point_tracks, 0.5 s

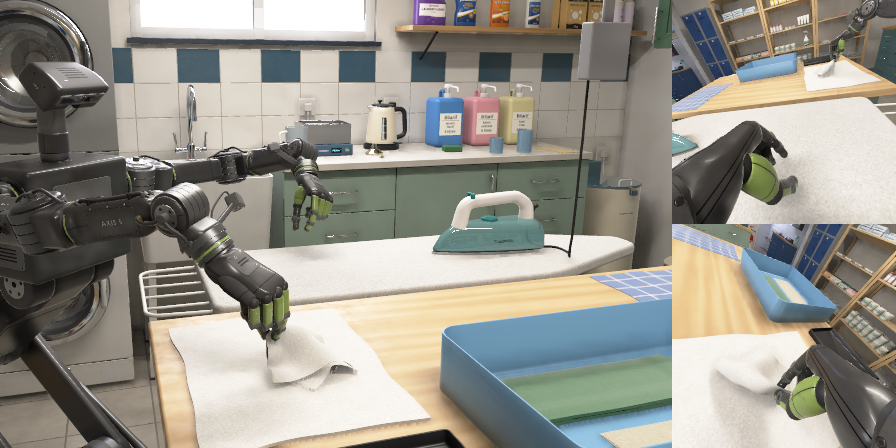R -97 160 991, 13 92 38, 88 7 -47, 0, tips 15 40 123, 16 54 124, 7 45 63, -10 43 56, -22 42 51. L -81 4 1621, -26 95 -16, -65 -5 76, 17, tips 15 -24 124, 15 -69 125, 6 -43 74, -10 -40 66, -21 -39 60. Camera 462, 1 -97 -24
0: (255.1, 258.5, 0.946)
1: (263.5, 330.7, 0.996)
2: (274.9, 332.6, 0.986)
3: (0.015, 0.040, 0.123)
4: (0.016, 0.054, 0.124)
5: (0.007, 0.045, 0.063)
6: (-0.010, 0.043, 0.056)
7: (-0.022, 0.042, 0.051)
10: (314.4, 177.7, 1.641)
11: (296.6, 224.2, 1.636)
12: (306.0, 225.0, 1.607)
13: (0.015, -0.024, 0.124)
14: (0.015, -0.069, 0.125)
15: (0.006, -0.043, 0.074)
16: (-0.010, -0.040, 0.066)
17: (-0.021, -0.039, 0.060)

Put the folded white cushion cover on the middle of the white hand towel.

0: (256.7, 241.6, 0.945)
1: (268.3, 316.1, 0.990)
2: (279.6, 317.3, 0.980)
3: (0.018, 0.060, 0.114)
4: (0.020, 0.034, 0.114)
6: (-0.010, 0.043, 0.057)
10: (314.2, 177.6, 1.640)
11: (296.4, 224.2, 1.635)
12: (305.9, 224.9, 1.607)
14: (0.015, -0.070, 0.125)
16: (-0.010, -0.041, 0.065)
17: (-0.021, -0.039, 0.059)
